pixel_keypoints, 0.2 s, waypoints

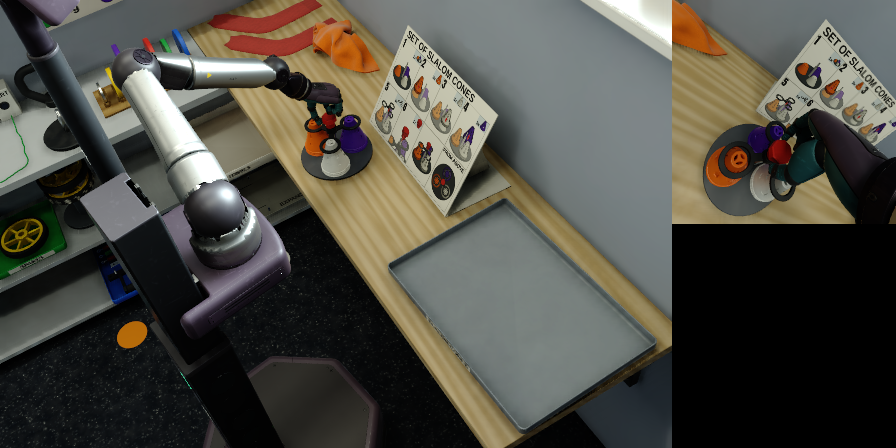R -19 -282 1942, 16 64 75, 90 -41 16, 26, tips 16 19 125, 15 75 126, 6 45 69, -10 41 63, -22 41 56. Base. Camera 1434, -16 -63 -76

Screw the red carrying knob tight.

R484285500485344501499334500t482505500i517495500m500500499r500500500l500500500 B500500500
